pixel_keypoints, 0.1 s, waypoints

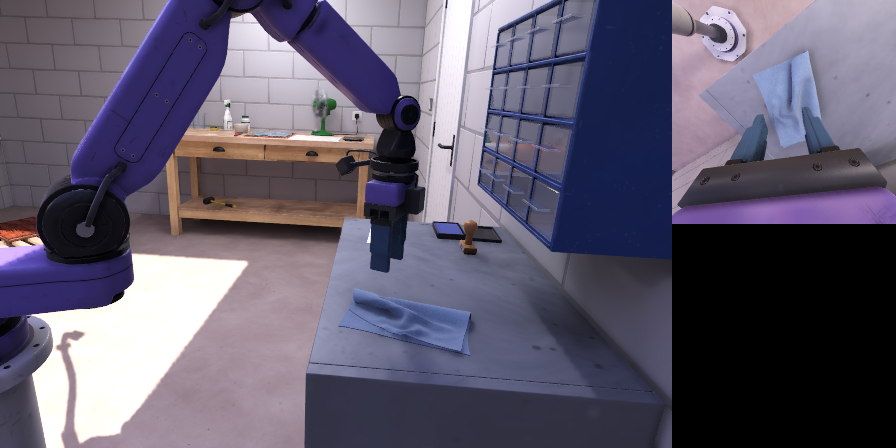R 80 51 676, -3 95 30, 46 -25 85, 50. Camera 1254, 4 -96 -29

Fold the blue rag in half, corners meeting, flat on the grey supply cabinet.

R539469521528583545542571500
